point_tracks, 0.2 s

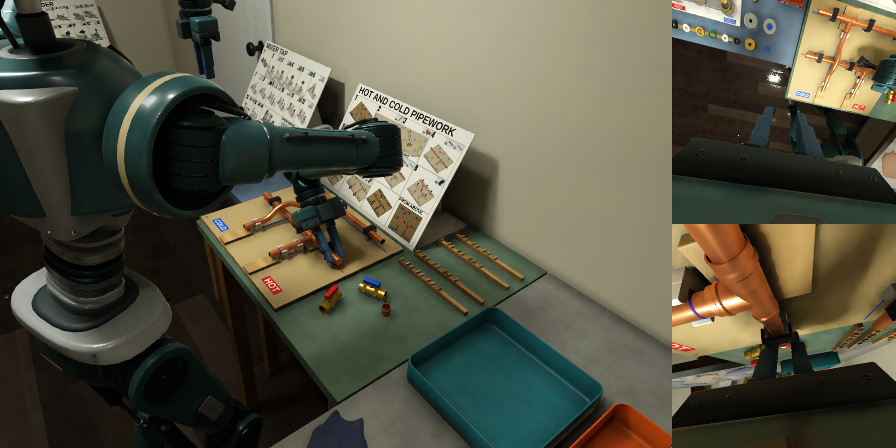R -3 69 1021, 37 93 -1, 82 -32 47, 19. L -297 -350 1048, -1 82 58, 57 48 -67, 30. Base. Camera 683, 1 -82 -58
0: (313.6, 204.1, 1.023)
1: (326.3, 257.1, 1.012)
2: (340.6, 250.9, 1.030)
10: (196.3, 13.4, 0.979)
11: (209.4, 72.9, 1.032)
12: (201.1, 67.3, 1.065)
base: (0.000, 0.000, 0.000)

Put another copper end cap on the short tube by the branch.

0: (313.2, 203.9, 1.022)
1: (329.4, 255.5, 1.017)
2: (336.8, 252.3, 1.026)
10: (196.2, 13.4, 0.979)
11: (209.3, 72.9, 1.032)
12: (201.0, 67.3, 1.066)
